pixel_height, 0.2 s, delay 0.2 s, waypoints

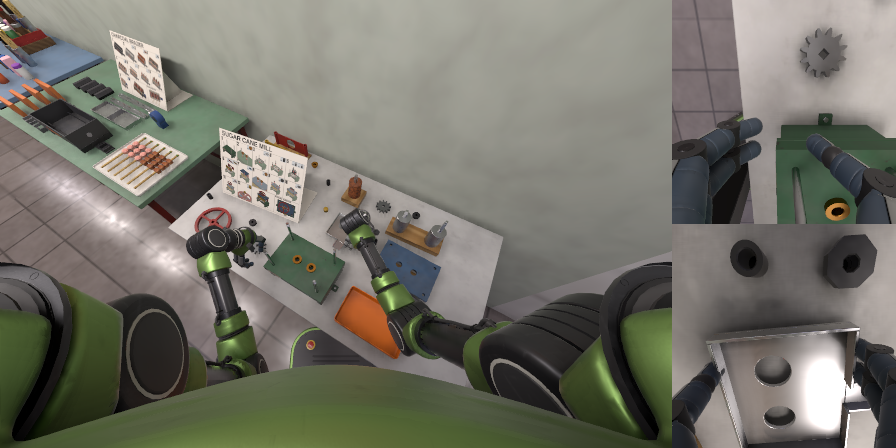R 86 868 450, -5 100 5, -51 2 -86, 111, tips 0 -63 146, 12 65 147, -12 65 147. L -290 762 310, 0 100 0, 59 0 81, 40, tips 0 29 146, 12 -28 147, -12 -28 147. Base. Head 0 60. Camera 894, 0 87 50, 100 0 0

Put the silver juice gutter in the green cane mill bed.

R355231043502500501485t500539500i500465502m500465502 L253254132500501500501t500500499i500500500m500500500 B500499501 E500500
